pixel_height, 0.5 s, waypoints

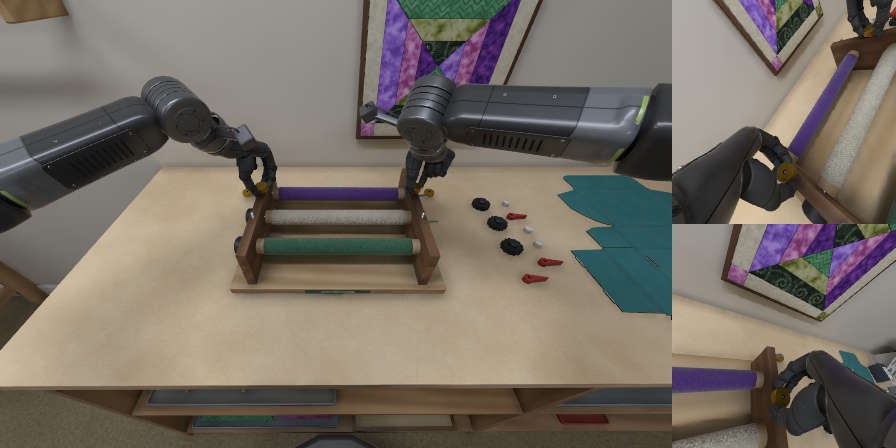R 174 334 458, 0 100 -1, 55 0 84, 20, tips 16 29 124, 24 63 125, 6 64 125, -10 41 58, -21 41 53. L -165 335 458, 0 100 0, -46 0 -89, 20, tips 14 -29 124, 23 -65 125, 5 -64 125, -10 -41 58, -21 -41 52. Base. Head 0 36. Camera 464, 0 70 71, 100 0 0

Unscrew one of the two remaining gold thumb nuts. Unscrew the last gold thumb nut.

R414185129500389501485t500527490i498487495m499486494r499501498l500500499 L260185130500388500485t504472489i498512496m500513495r500500500l500499498 B500500500
